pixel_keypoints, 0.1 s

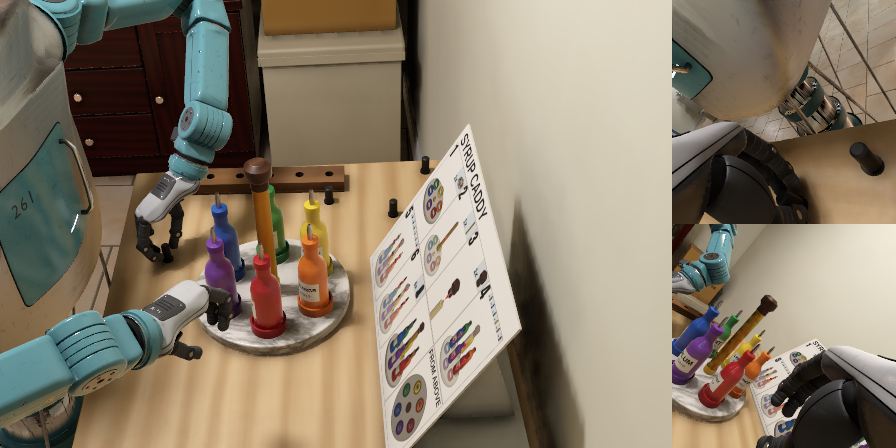R -164 140 1145, 27 48 83, 54 -79 29, 30, tips 15 24 124, 24 69 125, 6 69 125. L -289 38 1536, 4 80 59, 71 -44 55, 17, tips 15 -30 124, 24 -59 125, 6 -65 125. Base. Camera 1026, -4 -77 -64

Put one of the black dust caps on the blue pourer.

R329605500t500500500i500499500m500499500 L318445500340524501318541499t500503501i500494500m501499500 B500500500
